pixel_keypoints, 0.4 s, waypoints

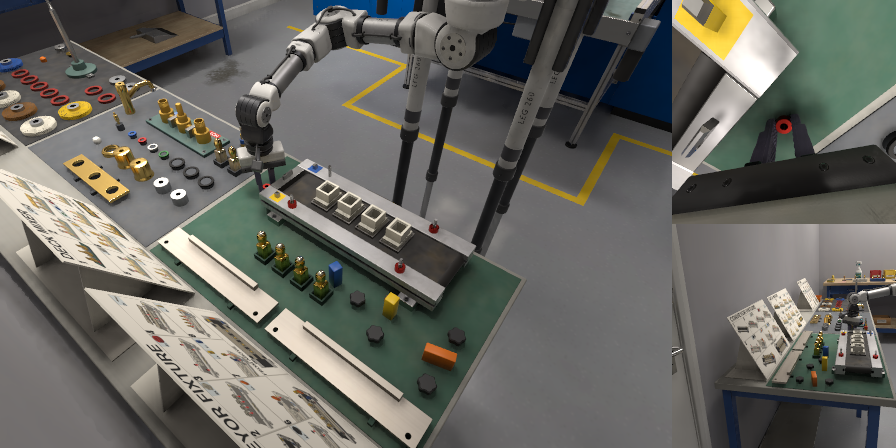R -186 -102 1060, 0 69 73, -95 22 -20, 21. Base. Camera 715, 0 -69 -73

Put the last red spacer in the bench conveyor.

R421363464432421465424423468 B500500500
